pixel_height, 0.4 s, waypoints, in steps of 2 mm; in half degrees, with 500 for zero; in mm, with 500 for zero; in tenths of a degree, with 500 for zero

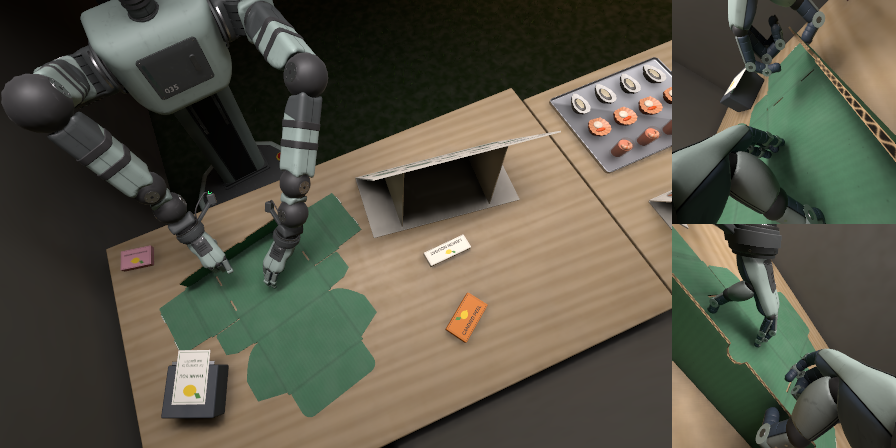R -341 889 246, 5 100 -6, 60 -8 -79, 24, tips 13 14 91, 14 64 92, 5 37 62, -8 34 56. L -212 938 246, -1 100 -3, 55 2 84, 81, tips 13 7 103, 18 -88 105, 3 -90 105, -11 -90 102. Base. Camera 1732, -6 93 36, 100 6 0

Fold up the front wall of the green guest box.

R231271418503500503499t500501499m500500501r500500499 L279264392503500499499t501499501i500498500m501507502r500500500 B500500500
